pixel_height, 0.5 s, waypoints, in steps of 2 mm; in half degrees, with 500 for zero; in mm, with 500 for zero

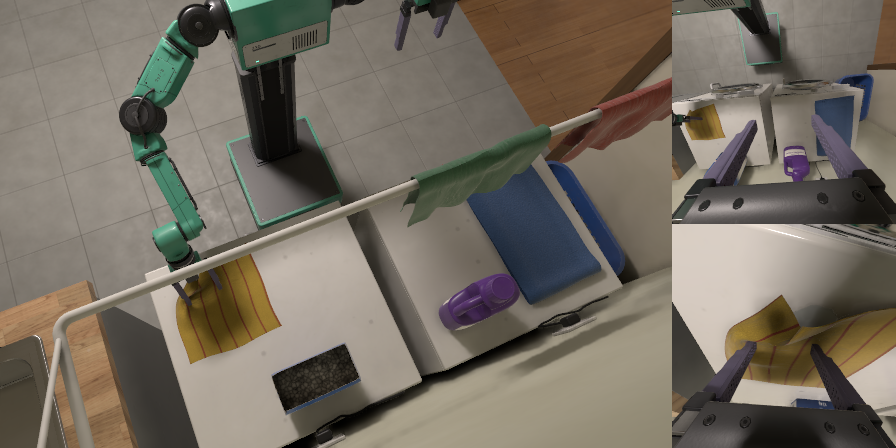R -289 1379 288, 23 89 -40, 87 0 49, 80. L 216 822 707, 0 100 0, 92 0 40, 80. Camera 2245, 5 94 34, 100 -6 0

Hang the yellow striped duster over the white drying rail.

R198287430501500500501 L418037712500500500500
